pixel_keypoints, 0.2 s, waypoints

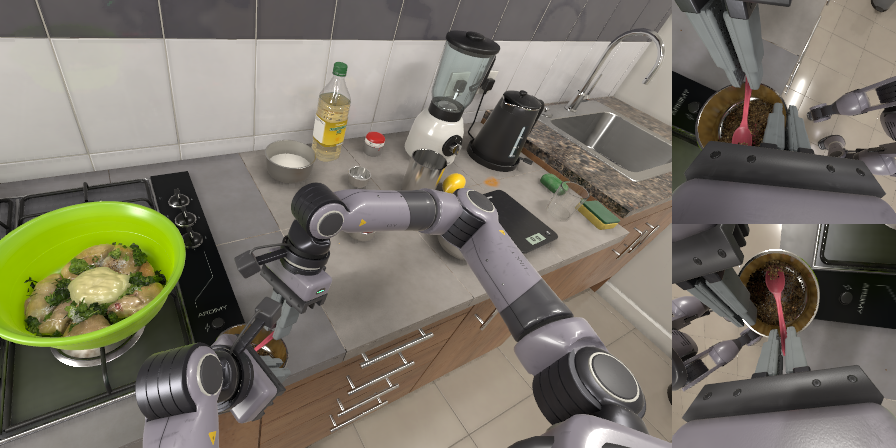R -90 159 581, -33 85 42, -70 -51 50, 11. L -88 217 541, 29 32 90, 68 60 -43, 8. Camera 624, 17 -71 -68

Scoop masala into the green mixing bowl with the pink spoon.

R469556515446655506439643496 L395726500443728503436712497
